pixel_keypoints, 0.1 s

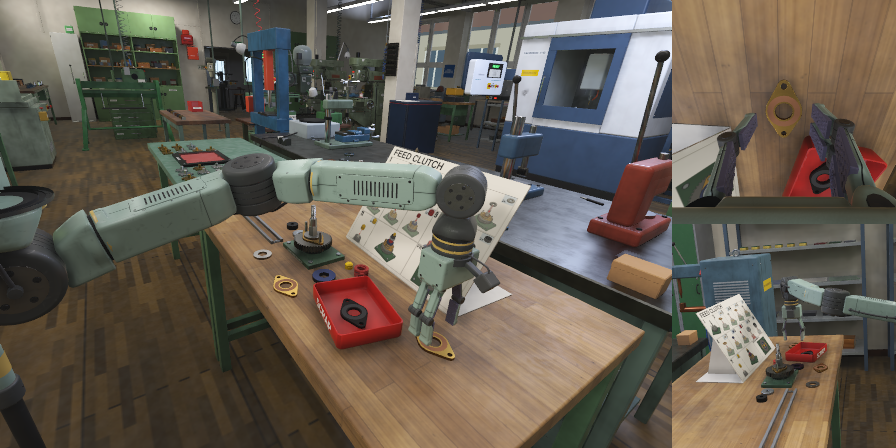R 180 177 612, -3 92 40, -84 19 -51, 68. Base. Camera 1304, 4 -92 -39

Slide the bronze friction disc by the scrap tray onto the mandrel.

R609566506614640506580665506 B500500500
